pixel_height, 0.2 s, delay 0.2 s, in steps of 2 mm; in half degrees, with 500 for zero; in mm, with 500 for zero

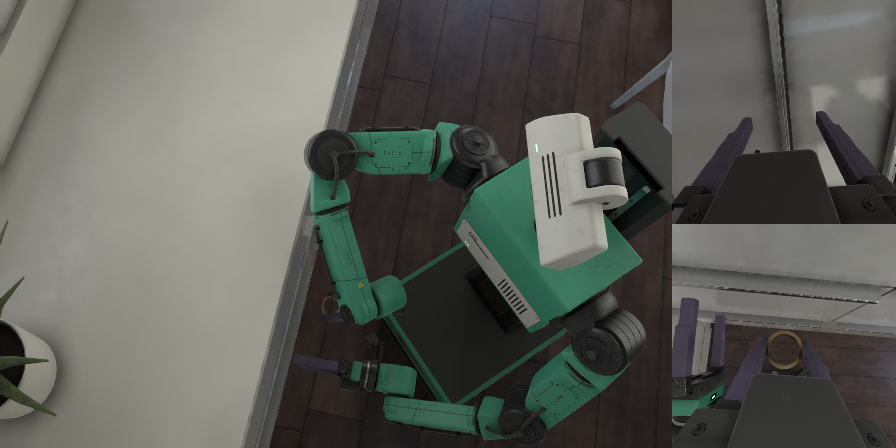R -14 1345 282, -45 89 10, 22 0 97, 41. L -85 1406 168, -98 0 18, 0 -100 0, 80. Camera 2074, 0 94 33, 100 0 0

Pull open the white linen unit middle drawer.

R330305364500500500490 L295360334500500500460
